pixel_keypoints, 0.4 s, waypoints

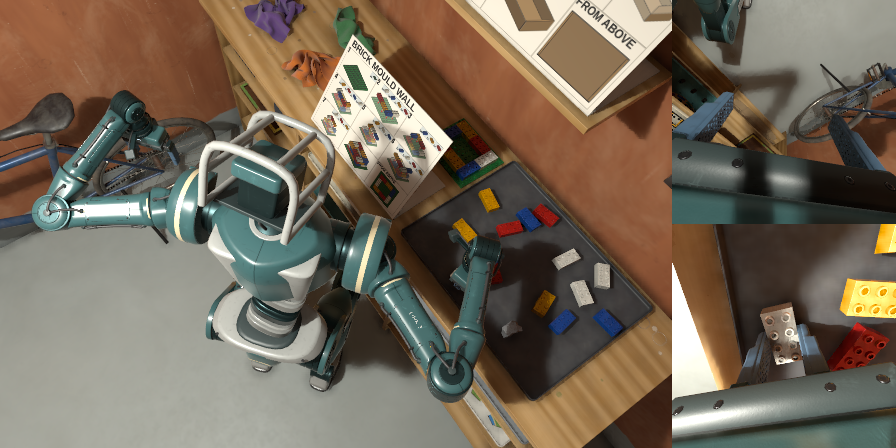R 334 147 1360, -1 41 91, 70 -65 30, 31. L -491 -190 1416, 0 42 91, -96 -27 13, 110. Base. Camera 1320, 0 -42 -91

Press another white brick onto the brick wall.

R638556494621589496632572494 L306357500 B500500500
